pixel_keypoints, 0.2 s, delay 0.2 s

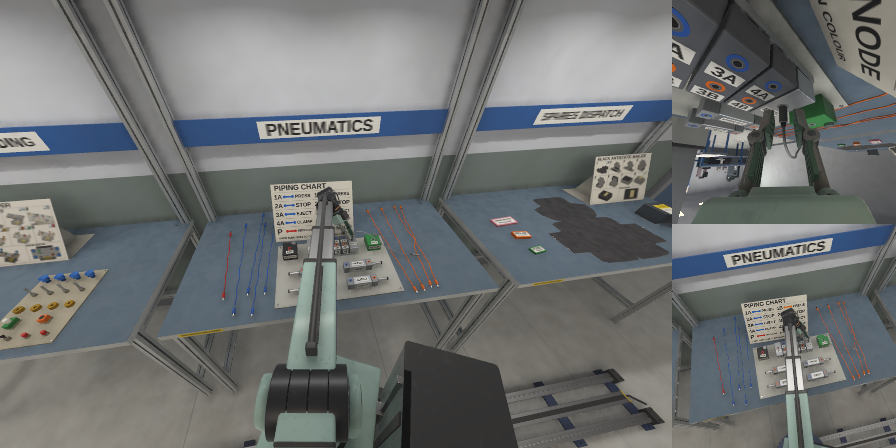R 69 53 1122, 50 81 31, 50 -56 66, 25. Base. Camera 852, 0 -76 -65

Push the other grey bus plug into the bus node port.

R493463465504497472508489474 B500500500
